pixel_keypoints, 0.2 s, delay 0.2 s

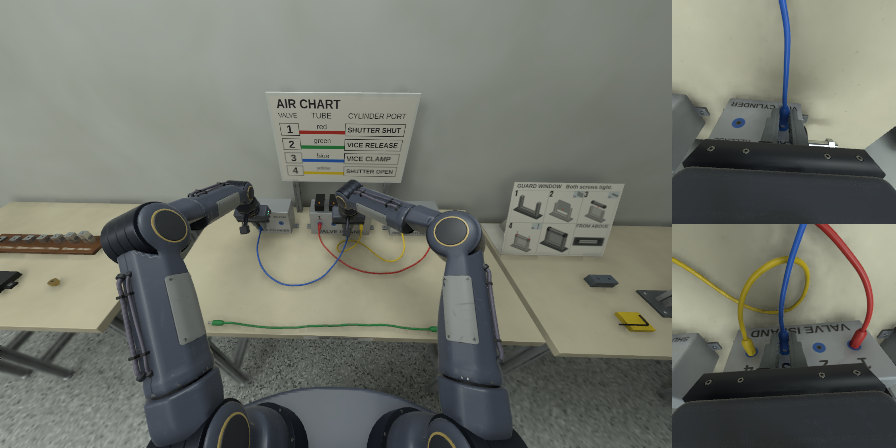R 44 14 858, 1 45 89, -100 -1 2, 13. L -288 8 864, 1 46 89, -100 -2 2, 13. Base. Camera 665, 0 -73 -68

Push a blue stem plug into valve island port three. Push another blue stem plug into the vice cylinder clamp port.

R512477515513500514508500514 L416474517424497516429498516 B500500500
